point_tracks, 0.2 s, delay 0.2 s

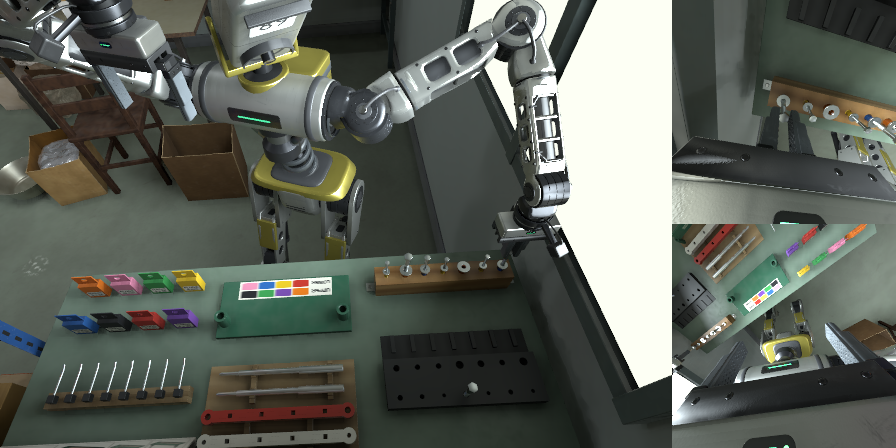R -277 -183 573, 6 59 81, -94 -23 25, 110. L 392 61 841, 7 59 81, -100 8 2, 14. Base. Camera 881, -6 -59 -81
0: (111.1, 23.9, 0.476)
1: (190.0, 110.4, 0.557)
2: (120.0, 97.2, 0.589)
10: (528.2, 218.0, 0.744)
11: (501.9, 250.6, 0.841)
12: (517.0, 249.5, 0.841)
base: (0.000, 0.000, 0.000)

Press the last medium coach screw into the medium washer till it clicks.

0: (111.7, 24.0, 0.476)
1: (190.4, 110.6, 0.557)
2: (120.4, 97.3, 0.588)
10: (526.3, 221.6, 0.754)
11: (503.4, 253.2, 0.851)
12: (512.4, 252.5, 0.850)
